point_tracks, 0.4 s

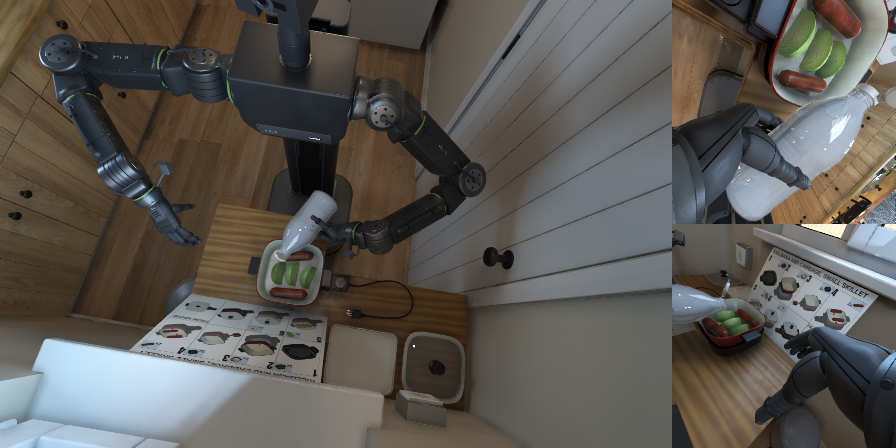R -375 -1 830, 35 17 92, 27 93 -27, 81, tips 13 -10 103, 18 89 104, 3 89 105, -10 90 102, -24 88 86. L -63 2 900, -88 -46 10, 12 -41 -90, 73, tips 13 2 106, 17 -84 106, 3 -83 105, -11 -83 102, -24 -79 90. Base. Camera 1007, 6 -30 -95
0: (152.9, 213.7, 0.719)
1: (190.2, 205.3, 0.843)
2: (195.8, 240.6, 0.816)
3: (0.013, -0.010, 0.103)
4: (0.018, 0.089, 0.104)
5: (0.003, 0.089, 0.105)
6: (-0.010, 0.090, 0.102)
7: (-0.024, 0.088, 0.086)
10: (350.2, 243.4, 0.888)
11: (314.0, 216.6, 0.858)
12: (312.3, 230.0, 0.942)
13: (0.013, 0.002, 0.106)
14: (0.017, -0.084, 0.106)
15: (0.003, -0.083, 0.105)
16: (-0.011, -0.083, 0.102)
17: (-0.024, -0.079, 0.090)
base: (0.000, 0.000, 0.000)

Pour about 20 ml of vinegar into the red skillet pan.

0: (153.0, 213.7, 0.719)
1: (190.3, 205.3, 0.843)
2: (195.9, 240.5, 0.816)
3: (0.013, -0.011, 0.103)
7: (-0.023, 0.087, 0.086)
10: (350.0, 243.2, 0.886)
11: (313.5, 217.7, 0.863)
12: (312.3, 228.7, 0.934)
13: (0.014, -0.029, 0.106)
14: (0.017, -0.066, 0.108)
15: (0.003, -0.071, 0.105)
16: (-0.010, -0.078, 0.103)
